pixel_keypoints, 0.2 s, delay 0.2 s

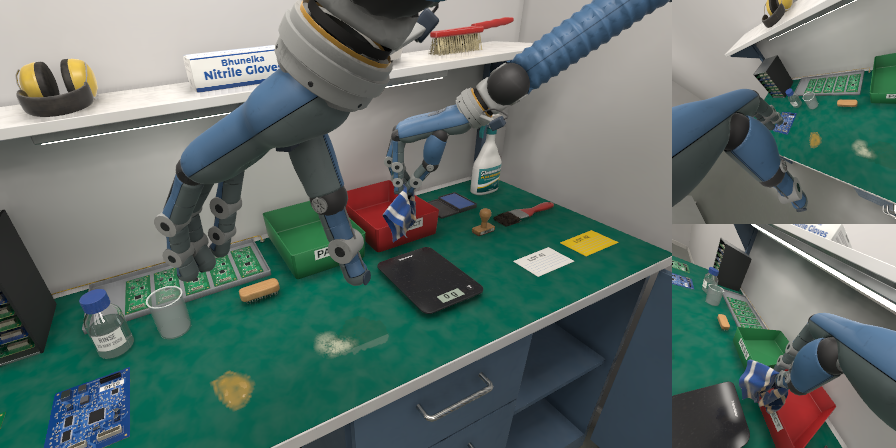R 171 -99 966, -17 82 55, -92 -33 21, 0, tips 27 63 198, 40 84 201, 8 78 198, -22 81 194. L -66 37 449, 7 87 48, 94 11 -33, 154, tips 26 17 196, 37 -167 198, 7 -168 200, -22 -169 194. Camera 602, -7 -87 -49

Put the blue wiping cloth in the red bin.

R572357576558417583552411585t503535485i496476490m501492496 L425399500512562499380533499
